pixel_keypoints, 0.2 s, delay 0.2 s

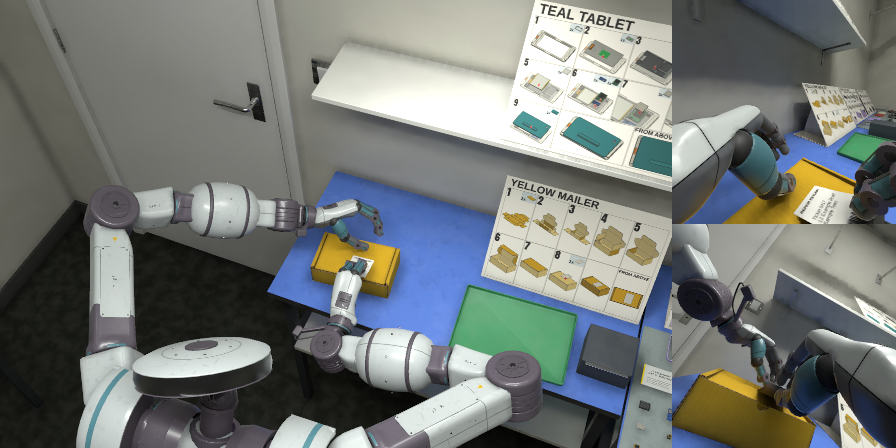R 49 129 1895, 27 -30 92, 20 -91 -36, 5, tips 22 45 152, 30 70 153, 6 70 154. L 94 37 1972, 69 63 36, -68 74 -1, 34, tips 21 -31 153, 30 -85 154, 6 -85 155. Base. Camera 2487, -6 -61 -79

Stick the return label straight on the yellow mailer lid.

R506597500517580501519563500t500498501i500498501m500495500 L503475497525528497541504497t497506501i500500500m500500500 B500500500
